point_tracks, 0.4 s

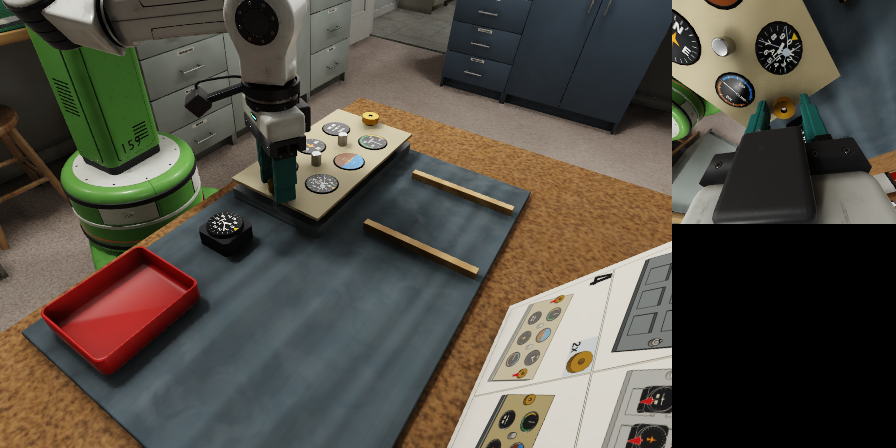R -83 -58 602, -3 76 65, 47 59 -66, 44. Camera 421, 4 -75 -66
0: (271.3, 102.4, 0.524)
1: (268.5, 170.5, 0.623)
2: (285.5, 194.3, 0.581)

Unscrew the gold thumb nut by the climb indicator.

0: (272.0, 102.9, 0.524)
1: (287.3, 170.4, 0.625)
2: (266.0, 194.5, 0.580)
